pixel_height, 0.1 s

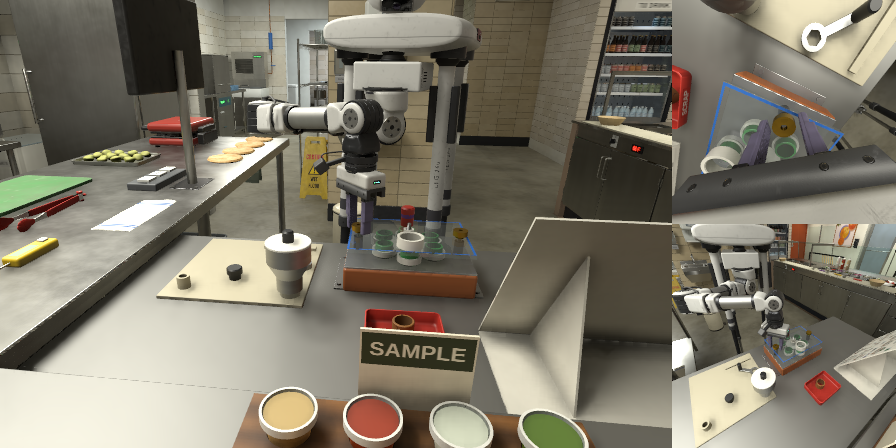R 51 313 817, 0 100 0, -53 0 85, 40. Base. Camera 418, 0 36 93, 100 -1 0

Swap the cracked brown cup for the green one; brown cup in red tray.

R358224106500439500500
